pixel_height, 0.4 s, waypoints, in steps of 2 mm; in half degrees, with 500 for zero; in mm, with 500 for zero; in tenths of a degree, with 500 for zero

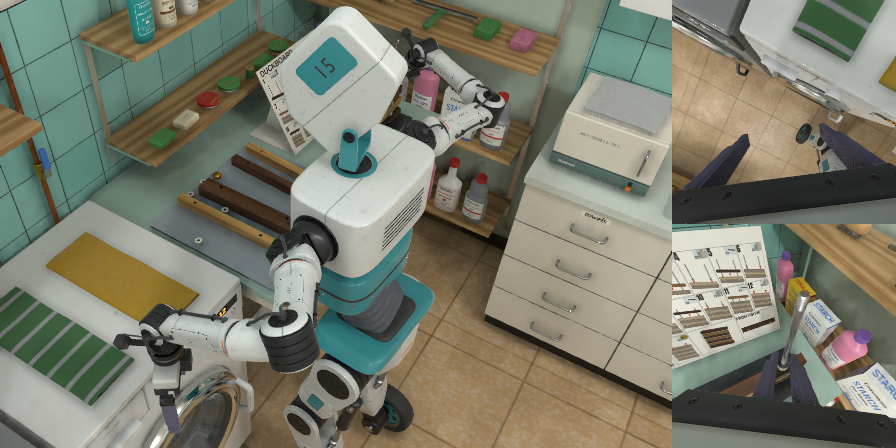R 250 1262 1962, -26 77 58, 91 0 41, 20. L -278 1307 771, 0 100 -1, -9 1 100, 128. Base. Camera 2254, 3 71 71, 100 -5 0

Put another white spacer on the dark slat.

R392086479500499500480 L176397473500501500500 B500500500
